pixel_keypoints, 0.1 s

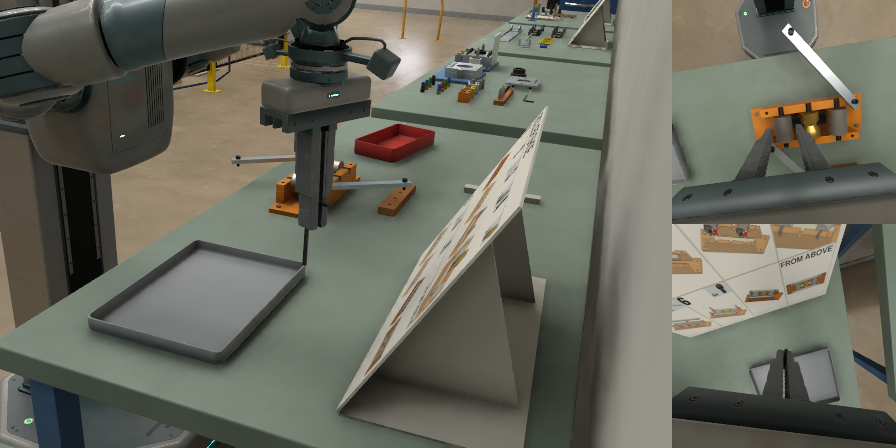R -28 -9 812, -5 92 40, -71 25 -66, 4. L -51 -109 1242, -5 92 39, 37 -35 86, 43. Base. Camera 467, 5 -92 -39

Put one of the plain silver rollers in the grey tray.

R480342500482485498470490502 L474316501478405501464419501
